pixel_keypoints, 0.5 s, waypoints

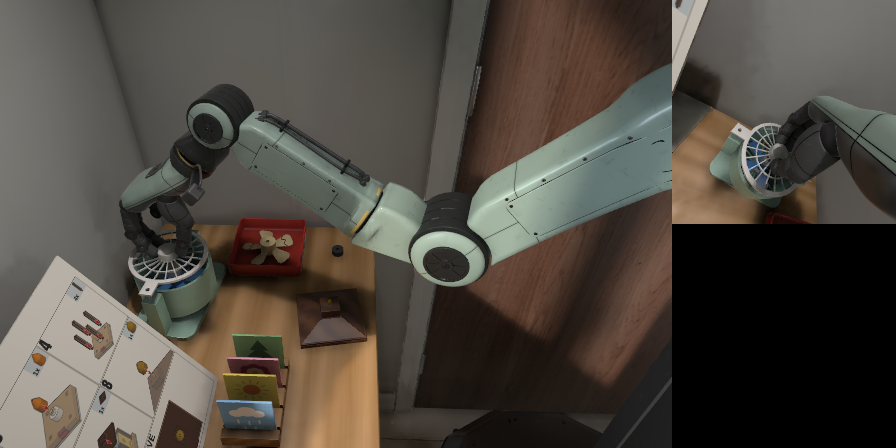R -273 34 799, 1 76 65, -99 -11 13, 23, tips 19 34 149, 31 77 150, 8 76 150, -13 51 69. Base. Camera 1426, 0 -76 -65

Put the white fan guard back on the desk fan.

R313443503340534504323531501t501506499i499495499m500498499r500500500 B500500500
